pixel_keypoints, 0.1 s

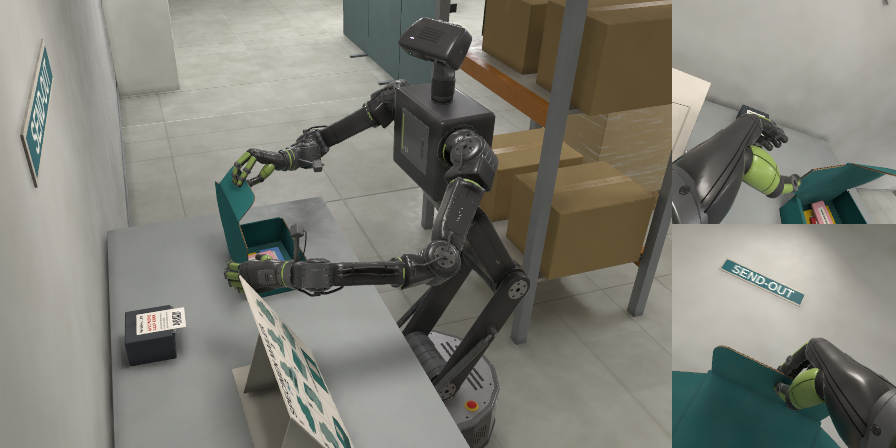R -250 -108 1762, -66 73 -18, -52 -61 -60, 0, tips 16 38 123, 24 51 126, 4 51 124, -13 50 122, -28 52 110. L -214 89 1586, -39 -16 90, 91 -23 35, 52, tips 15 -13 124, 21 -80 126, 4 -80 125, -12 -82 121, -27 -83 109. Base. Camera 1119, -1 -85 -53

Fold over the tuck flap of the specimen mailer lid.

R442409515410454509406446509t501517494i496486494m500496498r501494498l501498499 L424571500424548500393561499t500500500i500500500m500499500r500500500l500500500 B500500500
